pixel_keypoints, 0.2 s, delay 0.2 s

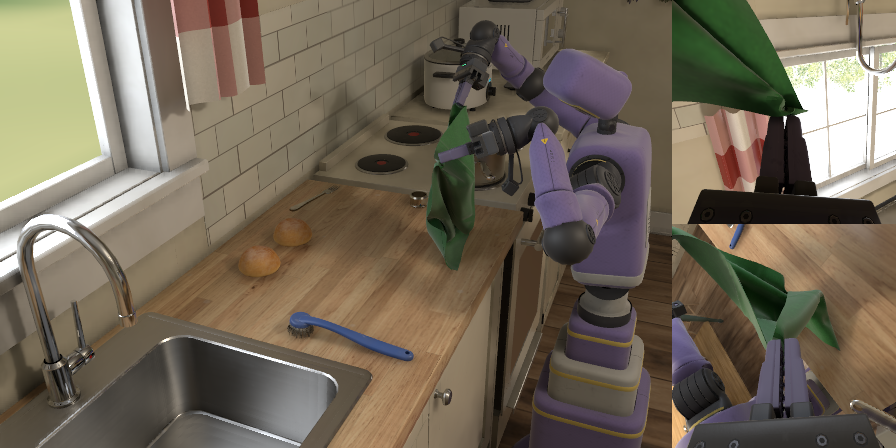R 276 -275 1529, -37 90 -24, -40 8 91, 1. L 203 -125 1270, -93 31 18, -12 21 -97, 1. Camera 759, -5 -90 -44

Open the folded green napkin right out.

R675220480662279469658283465 L700351439629362442629362439
